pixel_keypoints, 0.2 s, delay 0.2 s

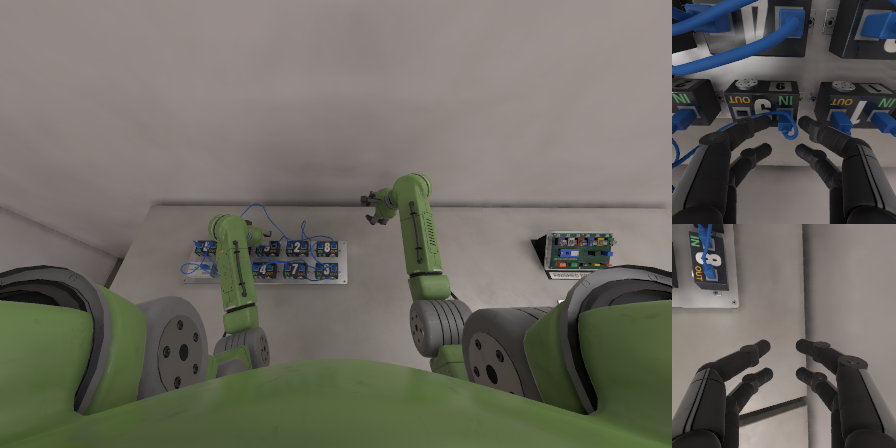R 132 -48 794, -22 14 96, 3 -99 15, 27, tips 19 -22 146, 18 21 147, -18 22 147, -18 -21 147. L -291 60 847, -1 18 98, -100 -1 -1, 29, tips 18 23 147, 18 -22 147, -18 -22 146, -18 22 147. Base. Head 0 60. Camera 839, 0 -49 -87

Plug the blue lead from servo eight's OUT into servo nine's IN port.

R551467499t500500500i500500500m500500500r500500500 L410514468409521473435521473t500524500i500475500m500475500r500525500 B500500500 E499500
